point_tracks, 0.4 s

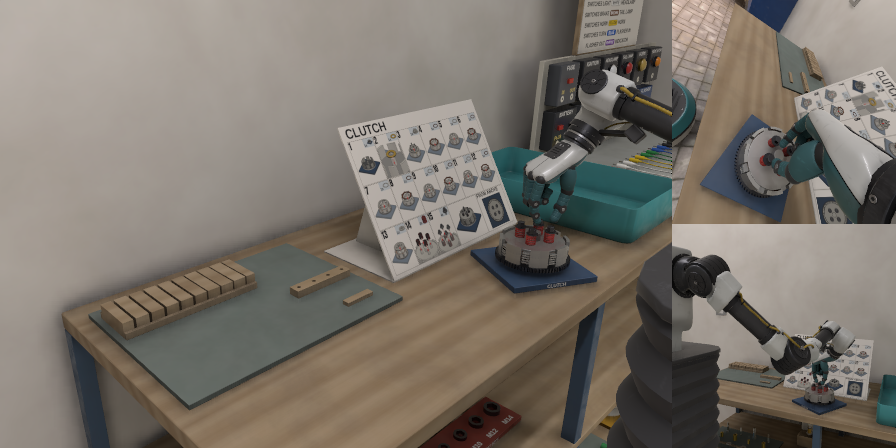R 386 -14 1105, 0 93 38, -96 10 -25, 10, tips 15 29 124, 15 64 126, 6 44 74, -10 40 66, -21 39 59. Base. Camera 512, -1 -93 -37
0: (554.2, 152.1, 1.060)
1: (552.0, 214.6, 1.109)
2: (537.8, 216.2, 1.101)
3: (0.015, 0.029, 0.124)
4: (0.015, 0.064, 0.126)
5: (0.006, 0.044, 0.074)
6: (-0.010, 0.040, 0.066)
7: (-0.021, 0.039, 0.059)
base: (0.000, 0.000, 0.000)

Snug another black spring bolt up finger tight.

0: (555.8, 161.4, 1.063)
1: (552.1, 222.8, 1.115)
2: (540.7, 225.7, 1.101)
4: (0.016, 0.064, 0.126)
